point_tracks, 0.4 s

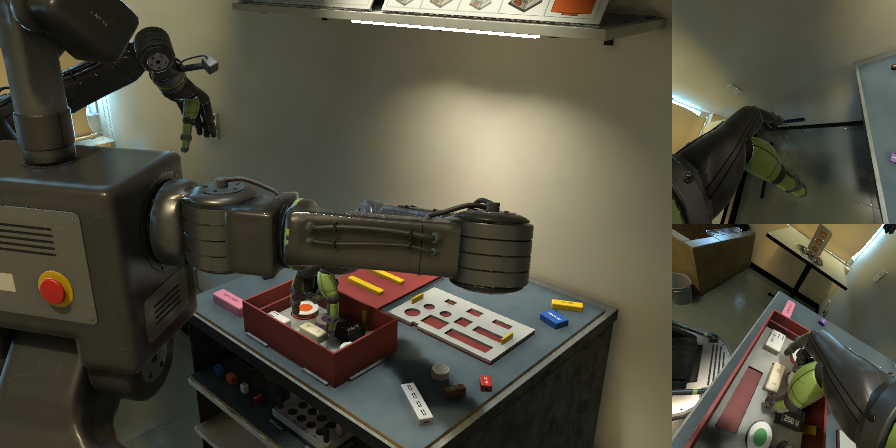R -40 159 1134, -11 96 27, -68 -27 68, 49, tips 15 3 124, 15 91 126, 6 43 74, -10 40 64, -21 39 59. L -287 -177 1375, 2 92 38, -28 37 -89, 96, tips 15 12 123, 21 -106 124, 4 -106 125, -13 -107 122, -28 -104 102. Base. Camera 640, -2 -92 -38
0: (319.2, 249.4, 1.101)
1: (325.2, 323.0, 1.110)
2: (298.7, 308.2, 1.157)
3: (0.015, 0.003, 0.124)
4: (0.015, 0.091, 0.126)
5: (0.006, 0.043, 0.074)
6: (-0.010, 0.040, 0.064)
7: (-0.021, 0.039, 0.059)
10: (191.7, 80.0, 1.329)
11: (184.0, 145.5, 1.323)
12: (209.7, 131.1, 1.426)
13: (0.015, 0.012, 0.123)
14: (0.021, -0.106, 0.124)
15: (0.004, -0.106, 0.125)
16: (-0.013, -0.107, 0.122)
17: (-0.028, -0.104, 0.102)
base: (0.000, 0.000, 0.000)

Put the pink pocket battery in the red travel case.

0: (303.4, 225.6, 1.113)
1: (312.0, 301.3, 1.112)
2: (277.9, 283.1, 1.173)
3: (0.015, -0.012, 0.123)
4: (0.015, 0.106, 0.124)
6: (-0.010, 0.040, 0.066)
7: (-0.021, 0.039, 0.060)
10: (191.6, 80.0, 1.329)
11: (183.9, 145.4, 1.323)
12: (209.7, 131.1, 1.426)
